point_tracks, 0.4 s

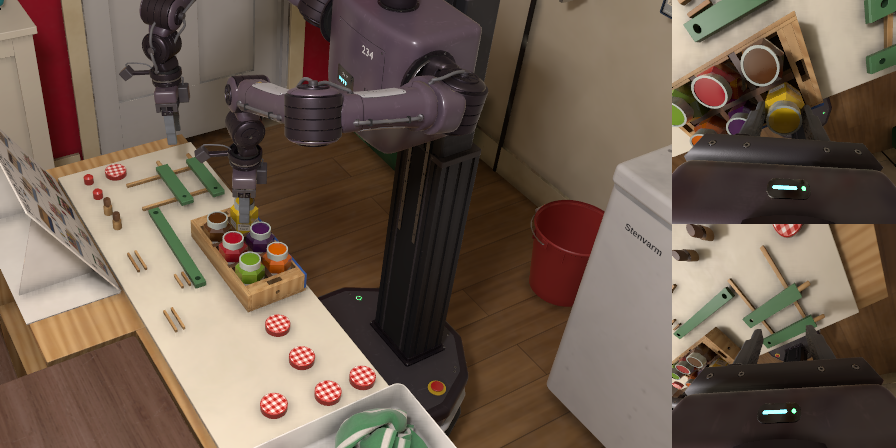R -368 -208 1996, 3 85 52, -5 -52 85, 62. L -193 -33 1864, -7 76 64, -4 -65 76, 51. Base. Camera 1280, 7 -77 -64
0: (166.2, 81.7, 1.933)
1: (170.9, 139.2, 1.961)
2: (174.7, 123.8, 2.030)
10: (244.1, 161.9, 1.787)
11: (244.6, 197.2, 1.891)
12: (243.3, 218.3, 1.837)
base: (0.000, 0.000, 0.000)

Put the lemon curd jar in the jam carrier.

0: (166.2, 81.8, 1.933)
1: (171.0, 139.2, 1.960)
2: (174.8, 123.8, 2.030)
10: (244.1, 169.9, 1.799)
11: (244.6, 206.0, 1.900)
12: (243.6, 224.1, 1.854)
